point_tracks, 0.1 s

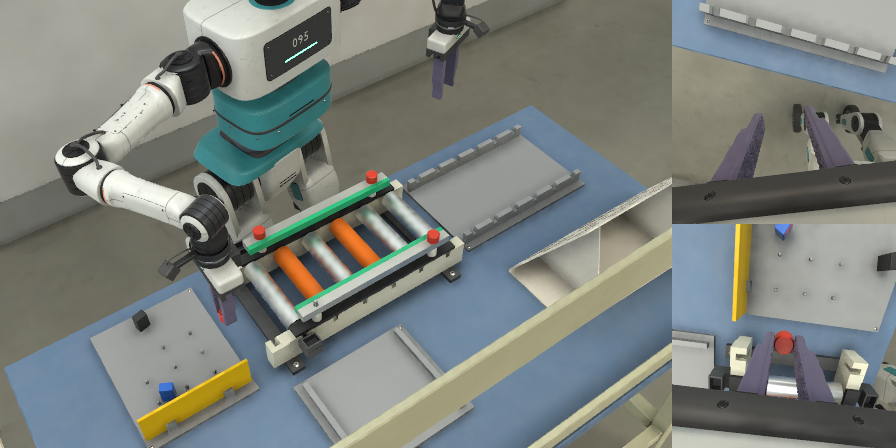R -208 165 1366, 2 67 74, -55 -61 57, 25. L 262 -335 1776, 2 67 74, -55 62 -55, 52. Base. Camera 1248, -2 -68 -74
0: (215.5, 270.7, 1.277)
1: (230.0, 318.8, 1.353)
2: (218.9, 302.7, 1.379)
10: (446.8, 43.7, 1.688)
11: (435.4, 93.6, 1.756)
12: (449.3, 78.2, 1.796)
base: (0.000, 0.000, 0.000)

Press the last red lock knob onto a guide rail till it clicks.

0: (243.8, 262.5, 1.274)
1: (255.8, 309.7, 1.352)
2: (246.5, 296.9, 1.372)
10: (446.9, 43.8, 1.688)
11: (435.4, 93.5, 1.757)
12: (449.2, 78.3, 1.796)
